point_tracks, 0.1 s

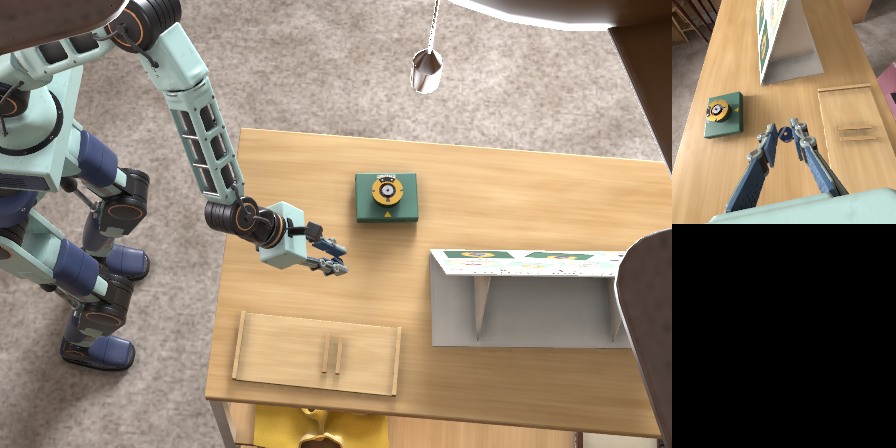R -1 64 2016, 60 29 75, 8 91 -41, 24. Camera 2807, 1 -40 -92
0: (292.7, 240.0, 1.926)
1: (333.3, 247.0, 2.025)
2: (335.2, 269.6, 2.007)

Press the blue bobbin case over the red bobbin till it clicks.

0: (313.9, 223.0, 1.936)
1: (346.3, 224.4, 2.043)
2: (353.3, 241.9, 2.029)
